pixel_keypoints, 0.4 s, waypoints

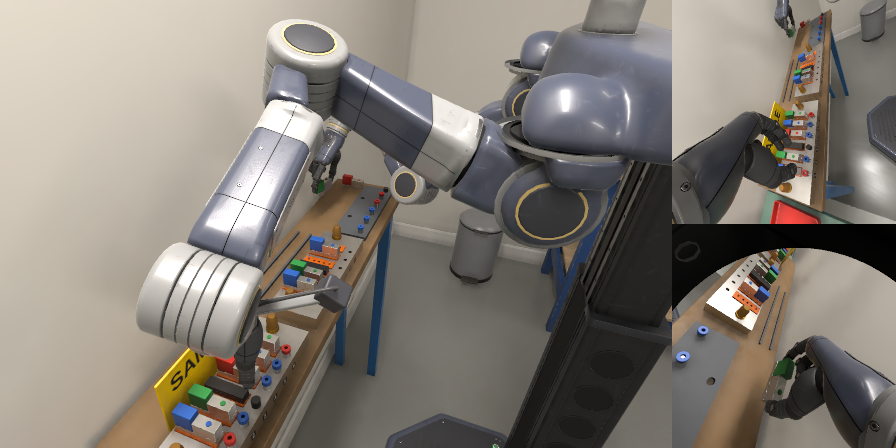R -37 -113 1104, -16 78 60, -54 44 -72, 43, tips 15 6 125, 16 85 126, 6 45 63, -10 43 56, -22 42 50. L -108 169 487, -1 85 52, 24 51 -83, 27, tips 15 -26 124, 24 -67 125, 6 -67 125, -10 -40 66, -21 -39 59. Base. Camera 581, 2 -85 -52

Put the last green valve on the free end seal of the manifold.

R492392435496449434480455455t502534495i502467494m500500500r500499500l501499501 L398595497412735493409684501t500500500r500500499l500500500 B500500500
